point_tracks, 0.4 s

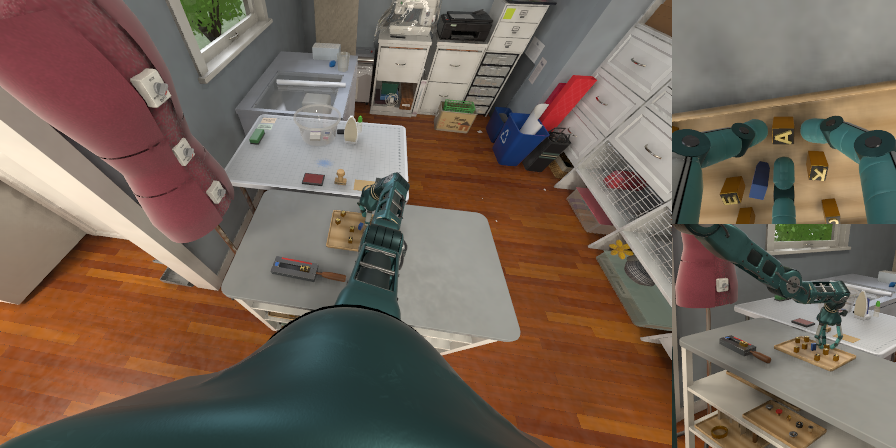R 134 -25 906, -1 58 81, 67 60 -43, 32, tips 0 -25 152, 22 12 152, -20 12 152. Base. Camera 1495, 0 -58 -82
0: (372.4, 196.8, 0.808)
1: (363.6, 213.1, 0.917)
2: (373.0, 220.7, 0.895)
3: (0.000, -0.025, 0.152)
4: (0.022, 0.012, 0.152)
5: (-0.020, 0.012, 0.152)
base: (0.000, 0.000, 0.000)

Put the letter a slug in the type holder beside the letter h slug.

0: (372.4, 196.9, 0.808)
1: (363.9, 213.5, 0.916)
2: (372.6, 220.5, 0.896)
3: (0.000, -0.021, 0.153)
4: (0.019, 0.010, 0.152)
5: (-0.021, 0.012, 0.152)
base: (0.000, 0.000, -0.001)
